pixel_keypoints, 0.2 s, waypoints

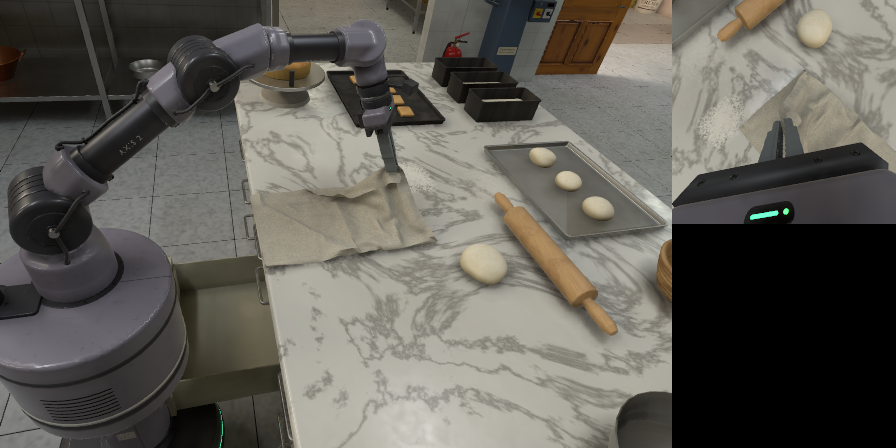R 125 -134 986, 27 81 52, -26 58 -77, 7. Camera 1533, 9 -75 -65

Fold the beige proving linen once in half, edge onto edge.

R544346539559410536559416541
